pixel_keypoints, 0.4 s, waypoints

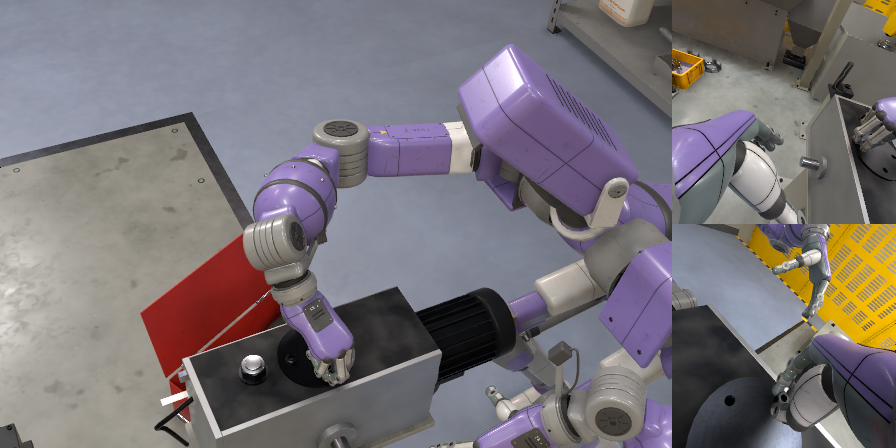R -13 213 1265, -6 70 71, 68 55 -49, 7, tips 16 36 124, 24 58 126, 5 58 124, -10 43 55. L 179 275 1168, -41 0 91, 69 -66 31, 96, tips 15 12 123, 21 -106 124, 4 -106 125, -13 -107 122. Camera 1690, 4 -70 -71

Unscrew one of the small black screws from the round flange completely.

R493637499485704499494719500t500499500i500501500m500501500r500500500 L680825500654750500600841500
